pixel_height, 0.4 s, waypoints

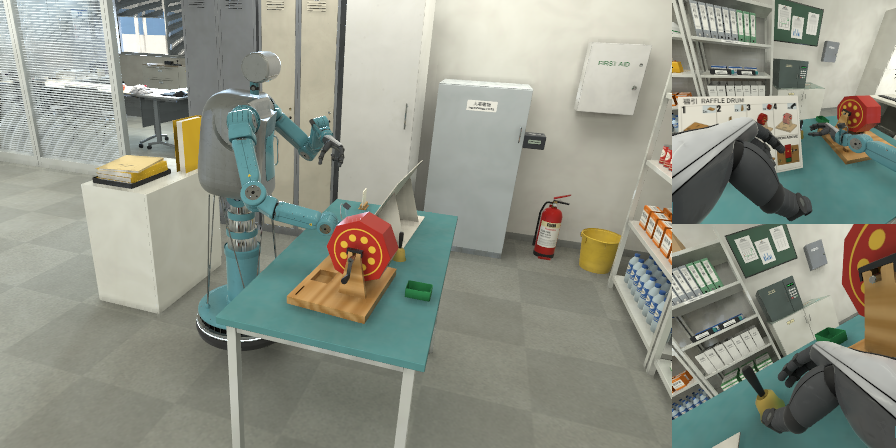R 206 685 1554, 76 42 49, 54 0 -84, 44, tips 15 17 124, 21 76 125, 4 76 125. L -2 489 1910, -22 71 -67, -95 0 32, 47, tips 15 -4 125, 15 -89 125, 7 -44 75. Base. Camera 756, 2 37 93, 100 -4 0

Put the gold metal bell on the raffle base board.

R396235094500500500501t500500500i500500500m500500500 L329162267500500500499t500500500m500500500 B500500500
